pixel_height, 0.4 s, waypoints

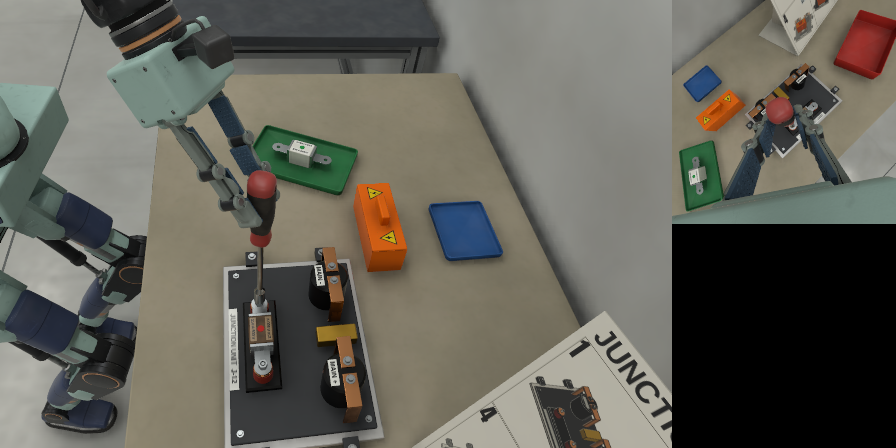R -53 425 380, 48 84 -25, -37 -7 -93, 33. Camera 674, 7 77 63, 100 -9 0

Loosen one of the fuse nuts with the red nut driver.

R251198248500500500468
